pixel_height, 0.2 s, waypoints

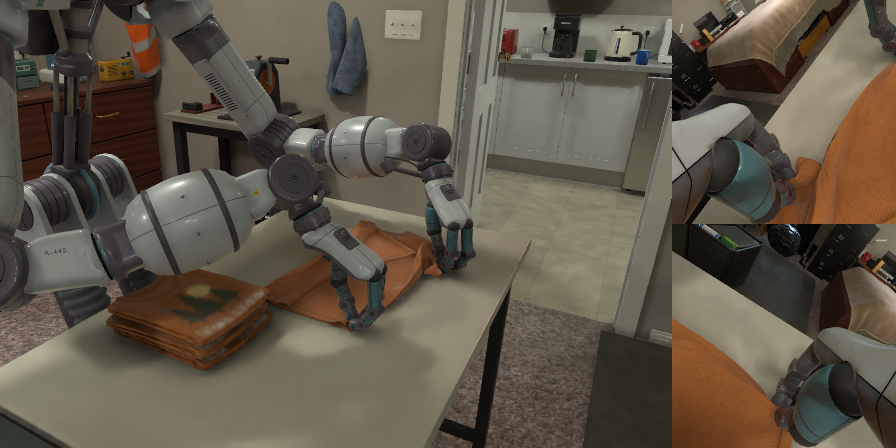R 40 495 778, 0 100 0, 85 -1 -53, 0, tips 21 54 150, 31 69 154, 6 66 152. L 232 495 988, 1 100 -3, -45 3 89, 0, tips 23 -52 151, 31 -71 154, 6 -68 152. Base. Camera 515, 1 39 92, 100 -1 0

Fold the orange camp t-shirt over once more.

R354315018500500500500t504525489i498480492m500493497 L444261018500500500500t502475489i499521491m500508497
